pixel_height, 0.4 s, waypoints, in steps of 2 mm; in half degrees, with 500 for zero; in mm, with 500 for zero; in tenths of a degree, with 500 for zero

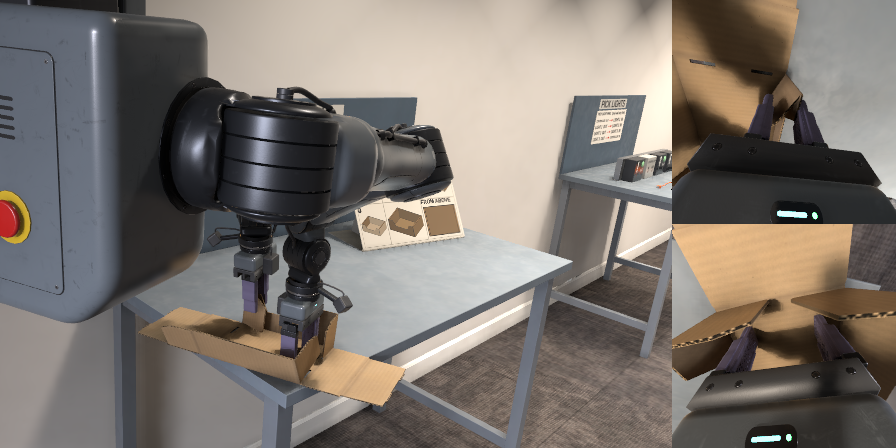R -21 584 1061, 0 100 0, -38 0 -92, 80. L -122 538 1184, 4 100 9, 38 -9 92, 31. Base. Camera 1449, 2 29 96, 100 -9 0

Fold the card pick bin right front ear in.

R297355430500500500501 L254301454499500500523 B500500500
